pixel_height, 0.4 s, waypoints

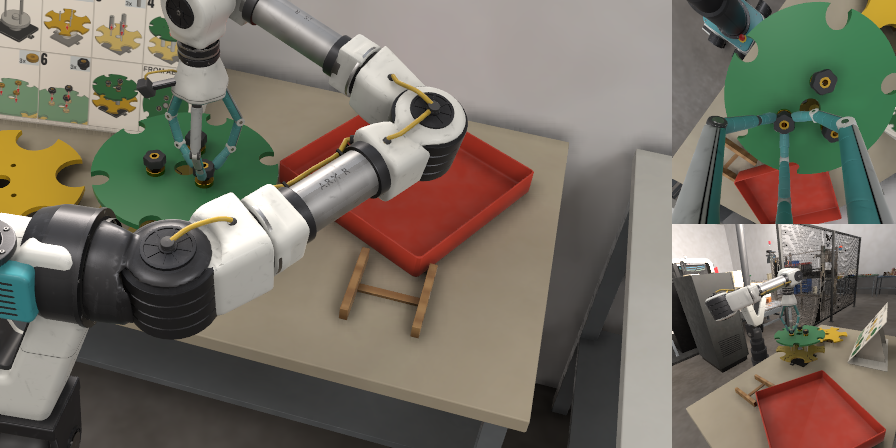R -145 937 1114, 0 100 0, 5 0 100, 26, tips 0 -19 198, 17 9 198, -16 10 198. Base. Camera 1140, 5 68 73, 100 -7 0

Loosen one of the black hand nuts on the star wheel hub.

R203166204500410500488t500499500i500500500m500500500 B500500500
